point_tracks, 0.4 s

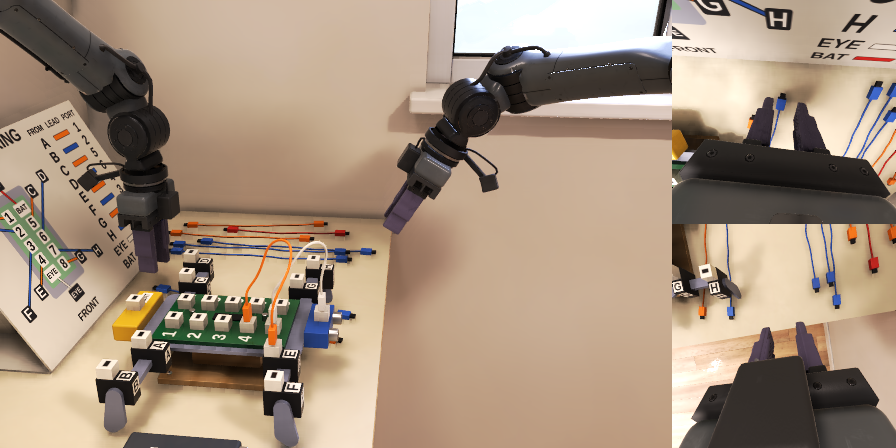R 93 -8 1034, -50 78 39, 12 -38 92, 32. L -288 56 1037, 0 92 39, 24 -38 90, 29. Base. Camera 504, 0 -92 -38
0: (436.2, 155.9, 0.988)
1: (393.3, 224.0, 1.010)
2: (394.5, 211.7, 1.058)
10: (145.0, 187.0, 0.990)
11: (160.6, 252.0, 1.058)
12: (145.6, 265.1, 1.015)
base: (0.000, 0.000, 0.000)

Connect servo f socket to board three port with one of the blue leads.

0: (436.2, 155.9, 0.987)
1: (393.3, 224.1, 1.010)
2: (394.5, 211.7, 1.058)
10: (147.0, 201.6, 0.997)
11: (163.0, 265.1, 1.066)
12: (146.8, 279.3, 1.019)
